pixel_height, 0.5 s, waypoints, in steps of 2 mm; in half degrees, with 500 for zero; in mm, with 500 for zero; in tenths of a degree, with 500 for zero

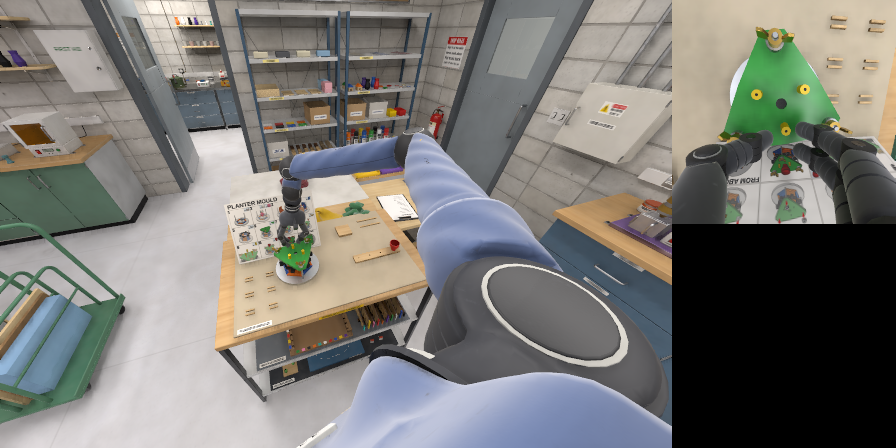R -201 737 737, -11 99 -4, -96 -11 -26, 26, tips 0 -26 176, 15 24 178, -15 23 178. Base. Camera 1752, 0 65 76, 100 0 0

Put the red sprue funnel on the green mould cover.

R292238511500500500501t500500500i500500500m500500500 B500500500
